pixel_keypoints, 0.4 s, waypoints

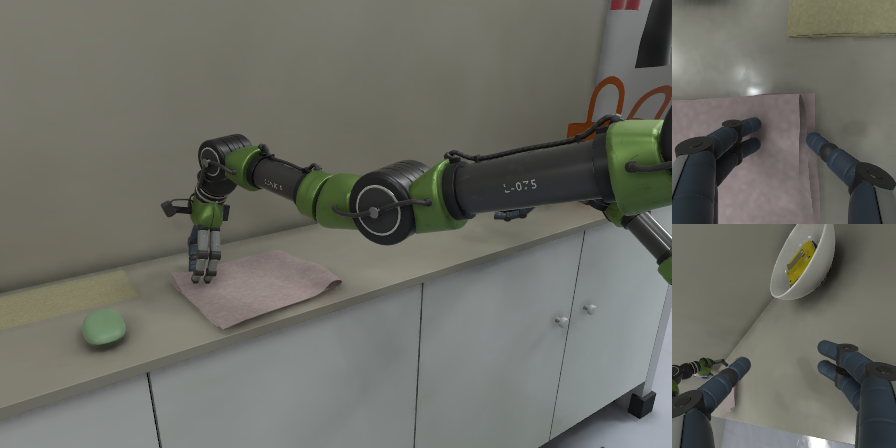R 359 -55 1149, -83 28 49, 55 61 58, 70, tips 0 -44 145, 12 43 147, -12 43 147. L -265 89 967, -17 98 11, -49 -18 85, 47, tips 0 32 145, 12 -32 147, -12 -32 146. Camera 436, -1 -94 -35

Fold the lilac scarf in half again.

R709437500648445502661480498t500500500i500500500m500500500 L370477505359564490364571518t500481496i500516497m500515498
